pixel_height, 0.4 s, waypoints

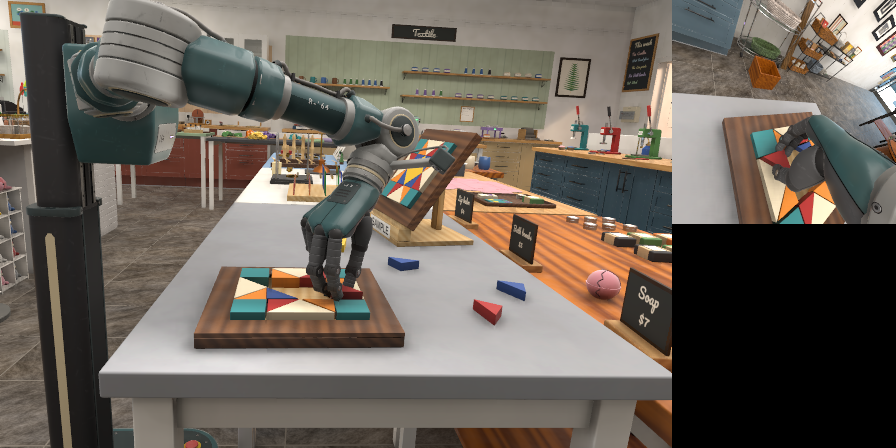R 17 217 597, 0 100 0, -64 0 -77, 18, tips 14 30 124, 24 63 125, 6 63 125, -10 43 56, -22 41 51. Base. Camera 261, 1 22 98, 100 -5 0

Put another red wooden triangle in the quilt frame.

R340285044500499500503t500499500i500502500m500502500r500499500l500500500 B500500500
